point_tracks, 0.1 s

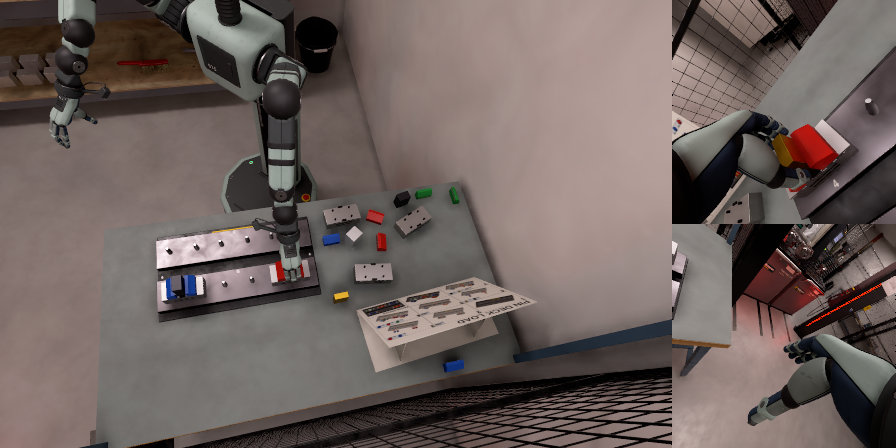R -715 -255 1101, -8 41 91, -55 74 -38, 81, tips 13 -10 103, 18 89 104, 3 90 105, -11 90 102. L -143 127 1173, -9 40 91, -20 -91 37, 54, tips 12 -6 104, 17 -73 106, 3 -73 106, -11 -69 103. Base. Camera 2129, 8 -41 -91
0: (54.7, 102.1, 0.992)
1: (93.2, 120.1, 1.120)
2: (64.3, 143.6, 1.081)
3: (0.013, -0.010, 0.103)
4: (0.018, 0.089, 0.104)
5: (0.003, 0.090, 0.105)
6: (-0.011, 0.090, 0.102)
10: (285.8, 252.3, 1.063)
11: (285.0, 253.9, 1.187)
12: (288.9, 277.5, 1.159)
13: (0.012, -0.006, 0.104)
14: (0.017, -0.073, 0.106)
15: (0.003, -0.073, 0.106)
16: (-0.011, -0.069, 0.103)
base: (0.000, 0.000, 0.000)

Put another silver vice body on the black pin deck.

0: (54.7, 101.9, 0.991)
1: (93.3, 120.1, 1.120)
2: (64.3, 143.5, 1.081)
10: (286.0, 252.4, 1.063)
11: (285.1, 253.9, 1.187)
12: (289.1, 277.5, 1.159)
13: (0.012, -0.005, 0.104)
15: (0.004, -0.073, 0.105)
16: (-0.011, -0.073, 0.103)
